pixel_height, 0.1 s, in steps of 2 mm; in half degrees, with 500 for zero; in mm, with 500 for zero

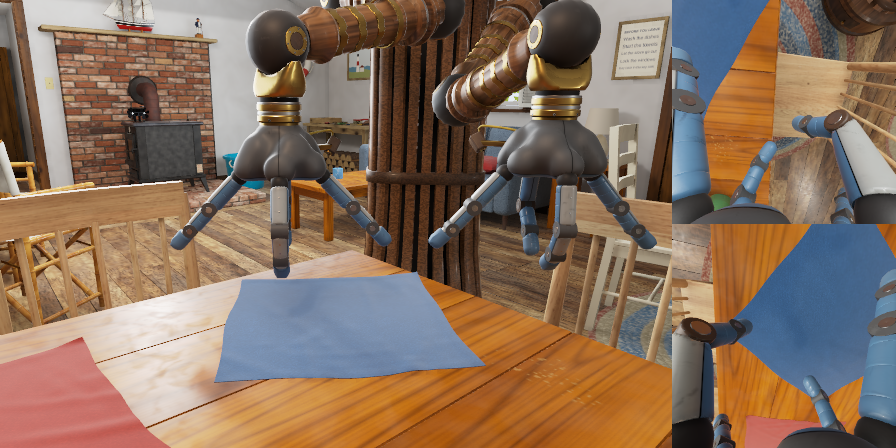R -76 209 653, 0 100 0, 7 0 -100, 111, tips 0 -72 179, 146 0 158, 0 58 179, -146 0 158. L 285 201 632, 1 100 0, 3 0 100, 39, tips 0 30 179, 143 0 160, 0 -29 179, -143 0 160. Camera 1051, 0 25 97, 100 0 0

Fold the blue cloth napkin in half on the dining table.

R278251421500516500479t500511500i500500500m500487500r500500500 L527250425500509501501i503500497m500500500r497500497
